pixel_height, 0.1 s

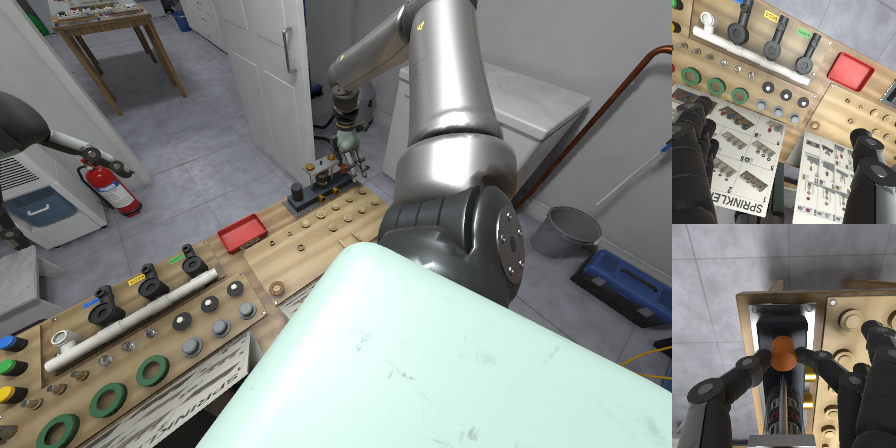R 29 549 692, 0 100 0, 66 0 -75, 19, tips 0 -20 144, 23 79 145, 0 17 146, -23 78 146. L -387 257 251, 0 100 0, 54 0 84, 126, tips 0 76 145, 23 -74 147, 0 -74 147, -23 -74 147. Camera 620, 0 79 62, 100 0 0

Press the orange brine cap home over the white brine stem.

R343164071500500500485t500505499i500499500m500490497r500500500 L070196363500500500500
